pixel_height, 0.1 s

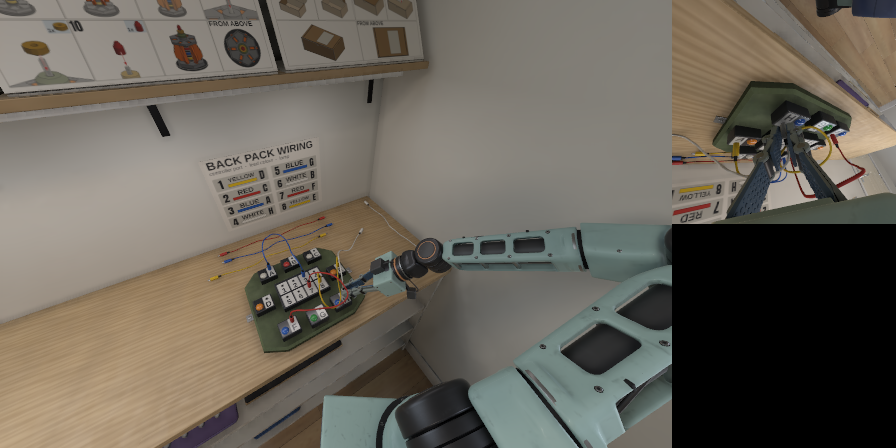R 39 608 375, -68 73 13, -18 0 -98, 11. Head 2 42. Camera 684, 0 67 74, 100 0 0

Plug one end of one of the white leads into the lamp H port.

R348291065500500499489 E500499
